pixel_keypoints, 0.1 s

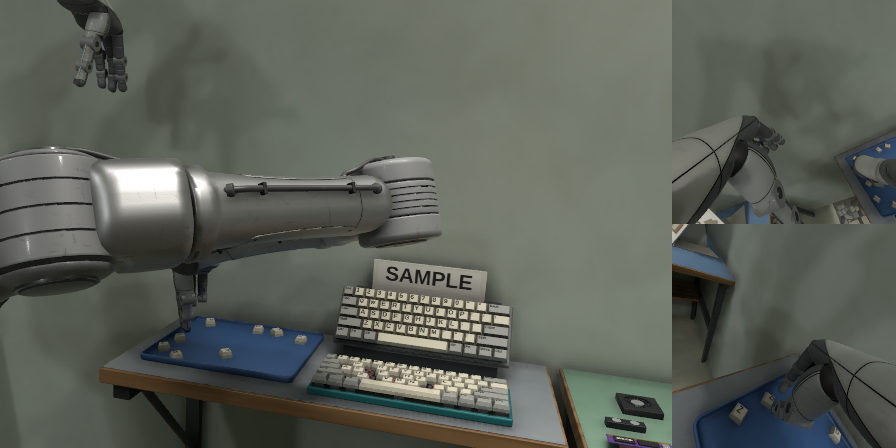R -265 169 1078, -7 98 17, -35 -18 92, 5, tips 16 35 134, 17 66 136, 7 47 80, -11 44 70. L -372 -228 978, -7 98 17, -5 17 -98, 104, tips 9 10 133, 25 -112 135, 6 -113 135, -11 -113 131. Base. Camera 407, 6 -98 -17

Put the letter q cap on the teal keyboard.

R351543500350646498349637503t499497500i499504500m500500500r500500501 L267169501250282501283289501 B500500500
